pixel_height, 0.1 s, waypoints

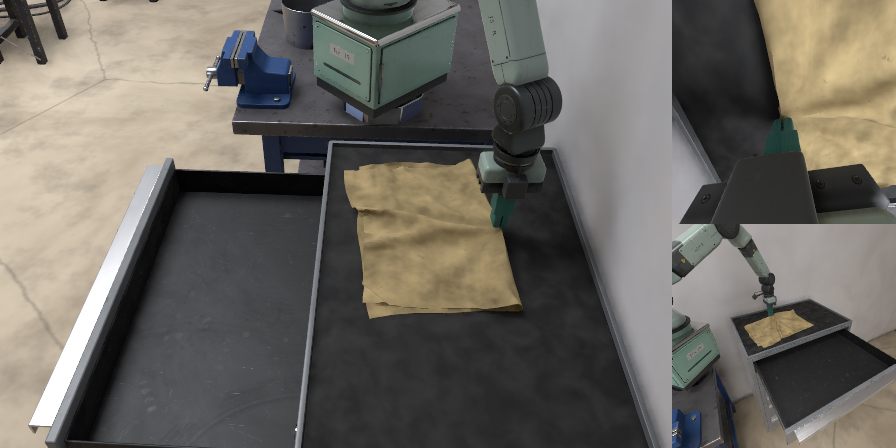R 277 704 767, 0 100 0, -100 0 -1, 1. Camera 850, 0 68 73, 100 0 0

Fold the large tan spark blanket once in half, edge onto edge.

R516216146500499500499
